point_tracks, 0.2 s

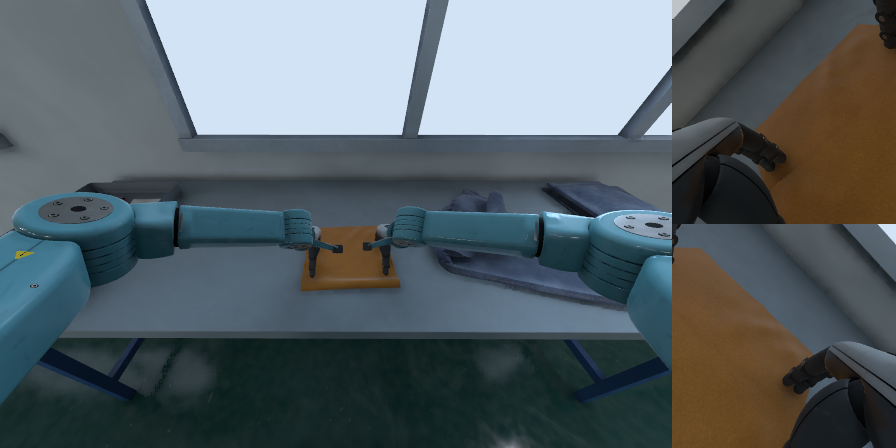R 134 91 651, 0 77 64, -2 -64 77, 96, tips 15 -9 124, 21 103 125, 4 106 125. L -62 96 644, 0 77 63, -2 63 -77, 95, tips 15 8 124, 21 -101 125, 4 -103 125. Base. Head 0 40. Camera 503, 0 -77 -64
0: (387.0, 222.3, 0.574)
1: (384.8, 270.2, 0.606)
2: (377.7, 240.4, 0.695)
3: (0.015, -0.009, 0.124)
4: (0.021, 0.103, 0.125)
5: (0.004, 0.106, 0.125)
10: (310.2, 224.3, 0.568)
11: (311.2, 272.5, 0.599)
12: (315.1, 242.5, 0.688)
13: (0.015, 0.008, 0.124)
14: (0.021, -0.101, 0.125)
15: (0.004, -0.103, 0.125)
base: (0.000, 0.000, 0.000)
head: (0.000, 0.699)

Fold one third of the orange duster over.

0: (387.0, 223.1, 0.575)
1: (384.8, 271.0, 0.606)
2: (377.7, 241.3, 0.696)
3: (0.015, -0.011, 0.123)
4: (0.021, 0.106, 0.124)
5: (0.005, 0.109, 0.125)
10: (309.8, 225.5, 0.567)
11: (310.7, 274.0, 0.598)
12: (314.8, 243.6, 0.688)
13: (0.015, 0.011, 0.123)
14: (0.021, -0.105, 0.124)
15: (0.004, -0.109, 0.125)
